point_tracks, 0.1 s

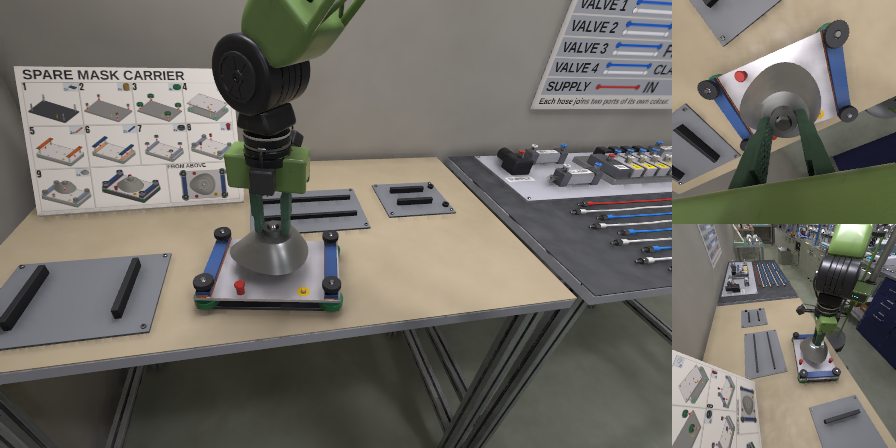R -102 11 554, -6 81 59, 99 10 -4, 31. Base. Camera 446, 6 -81 -58
0: (267.9, 162.0, 0.484)
1: (256.6, 228.0, 0.555)
2: (287.7, 231.1, 0.553)
base: (0.000, 0.000, 0.000)

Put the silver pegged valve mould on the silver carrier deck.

0: (266.8, 170.0, 0.491)
1: (265.0, 234.9, 0.562)
2: (277.2, 236.2, 0.561)
